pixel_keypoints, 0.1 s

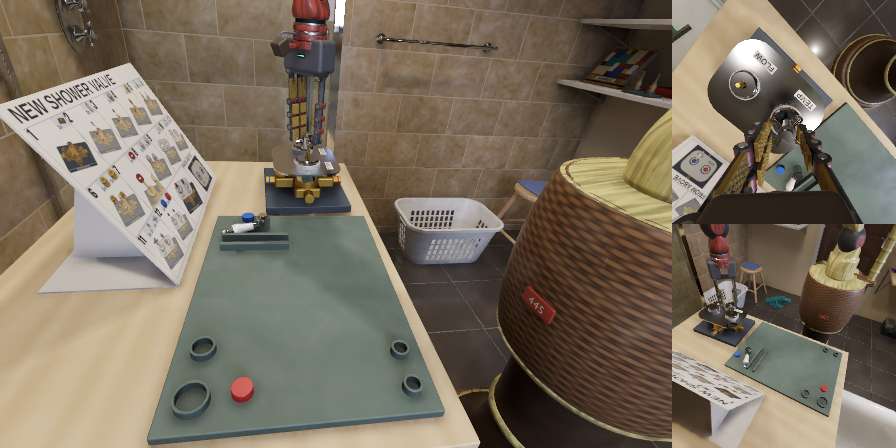R -62 -197 731, -7 86 51, 83 34 -44, 36. Camera 372, 8 -86 -51

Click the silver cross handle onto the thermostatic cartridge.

R472275502461361500479368505
